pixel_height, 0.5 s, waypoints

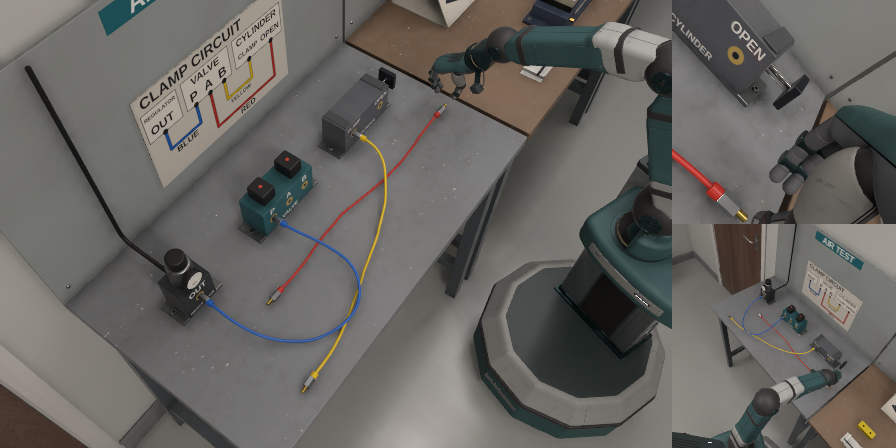R 262 1168 1122, 6 100 7, -81 1 59, 27, tips 15 26 124, 21 68 125, 4 68 126. Base. Camera 1238, -1 85 53, 100 1 0

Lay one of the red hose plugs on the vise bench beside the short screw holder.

R438107026500499502501t500500500i500500500m500501500
